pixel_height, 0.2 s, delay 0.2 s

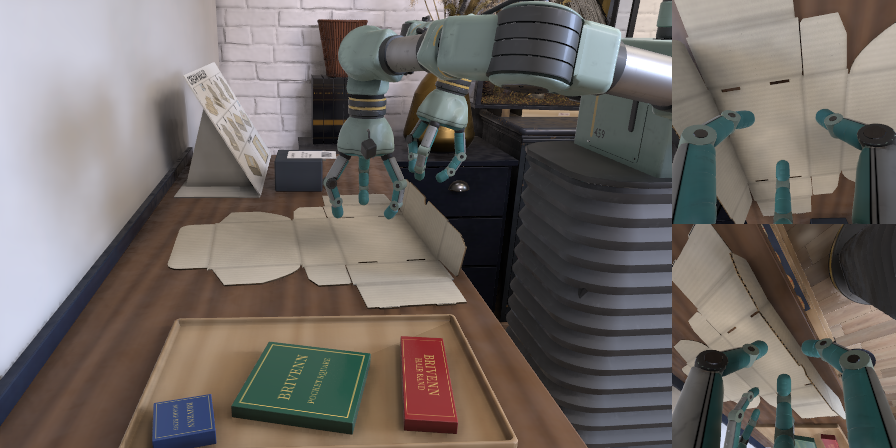R 170 259 1024, -25 97 -2, 55 12 -83, 45, tips 0 -30 147, 27 16 147, -26 15 147. L 50 286 891, 0 100 0, -87 0 -49, 79, tips 0 49 147, 39 -23 147, -41 -26 147. Base. Camera 370, 0 34 94, 100 -1 0

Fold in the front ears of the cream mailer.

R420162109497504494499t500499499i499500500m500499500 L420200109505457509502t500500500i503499500m499500500 B500500500
